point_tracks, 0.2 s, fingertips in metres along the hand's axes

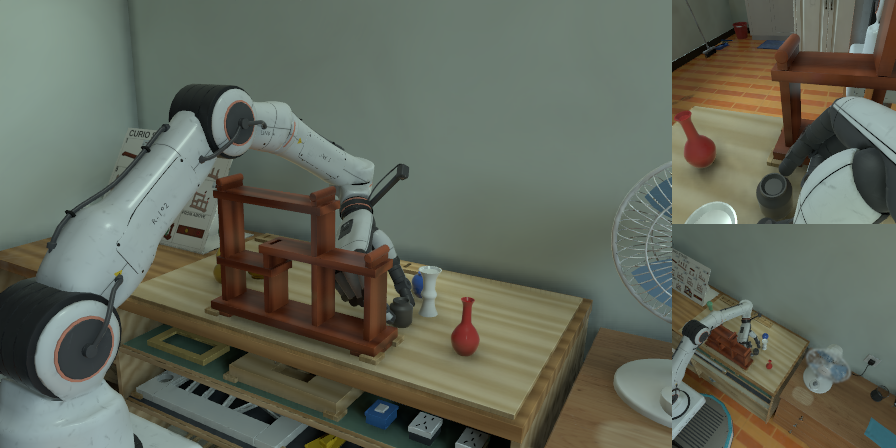R 108 145 1063, 52 85 -9, -53 24 -81, 34, tips 21 28 177, 22 105 178, 9 62 106, -14 57 94, -30 55 85. Base. Camera 475, 0 -96 -28
0: (360.3, 246.8, 1.074)
1: (402.3, 299.1, 1.085)
2: (388.7, 309.6, 1.041)
3 thumb: (0.021, 0.028, 0.177)
4 index: (0.022, 0.105, 0.178)
5 middle: (0.009, 0.062, 0.106)
6 ring: (-0.014, 0.057, 0.094)
7 little: (-0.030, 0.055, 0.085)
base: (0.000, 0.000, 0.000)

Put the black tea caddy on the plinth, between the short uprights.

0: (360.4, 246.7, 1.074)
1: (401.7, 299.5, 1.083)
2: (389.3, 309.1, 1.043)
3 thumb: (0.021, 0.033, 0.177)
4 index: (0.022, 0.100, 0.178)
7 little: (-0.030, 0.055, 0.084)
